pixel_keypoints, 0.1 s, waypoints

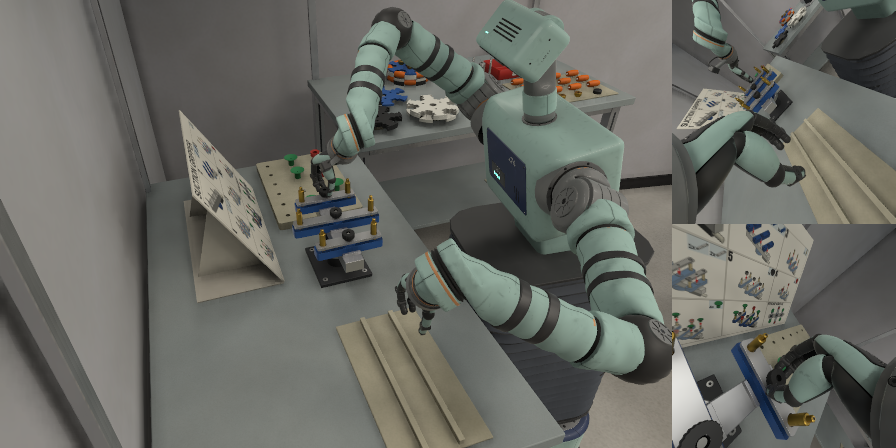R -26 -79 1172, 2 81 58, -61 -45 65, 19, tips 13 23 104, 18 54 105, 4 53 105. L 129 151 829, 3 81 58, 31 55 -78, 36, tips 13 -15 104, 18 -64 105, 3 -63 105. Base. Camera 750, -3 -81 -58

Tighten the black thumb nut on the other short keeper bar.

R486376499494453497482441501t500498500i500501500m500502500 L584551501585654503571622498t500500500 B500499500
